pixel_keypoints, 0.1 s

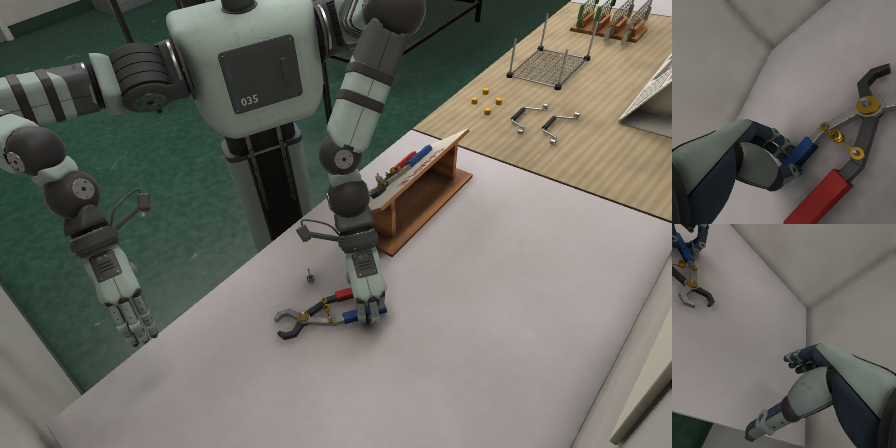R -301 135 719, 10 72 69, 48 57 -66, 81, tips 13 -10 103, 18 89 104, 3 89 105, -11 90 102. L 48 149 793, 10 73 67, -24 -64 73, 10, tips 12 -28 104, 20 -50 105, 3 -50 105, -8 -37 47. Base. Camera 675, -11 -71 -69

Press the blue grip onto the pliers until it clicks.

R274553499301596499314664499 L522561503525623499528636509t504472487i497514494m501513494r500500500 B500500500
